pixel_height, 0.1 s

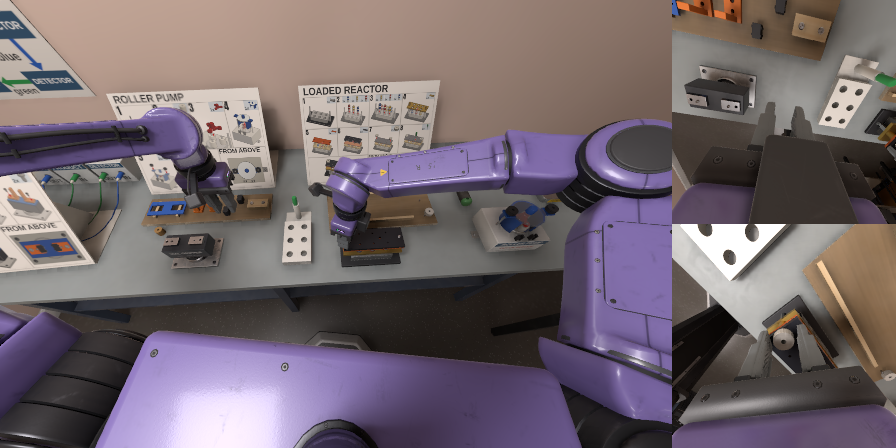R 28 520 278, 0 100 0, 39 0 92, 36. L -274 458 332, 0 100 0, 100 0 7, 25. Base. Head 5 59. Camera 620, 0 85 52, 100 0 0

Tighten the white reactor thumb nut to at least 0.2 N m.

R346236100500427500500 L224205161 B500500500
